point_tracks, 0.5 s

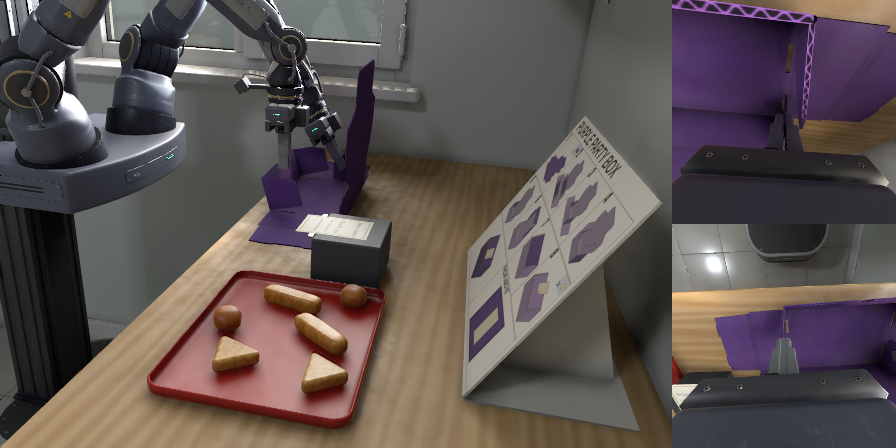R -102 -122 1148, -4 92 38, 18 -37 91, 0. L 14 -144 1381, 49 84 23, 19 -36 91, 2. Base. Camera 437, 5 -92 -38
0: (283.9, 100.9, 1.103)
1: (282.2, 163.0, 1.139)
2: (284.8, 160.3, 1.158)
10: (316.2, 118.3, 1.353)
11: (341.8, 161.5, 1.392)
12: (340.2, 164.0, 1.371)
base: (0.000, 0.000, 0.000)

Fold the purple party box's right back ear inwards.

0: (290.3, 116.1, 1.104)
1: (288.0, 177.7, 1.141)
2: (290.6, 174.7, 1.159)
10: (316.7, 119.1, 1.355)
11: (342.1, 162.3, 1.394)
12: (340.3, 165.0, 1.372)
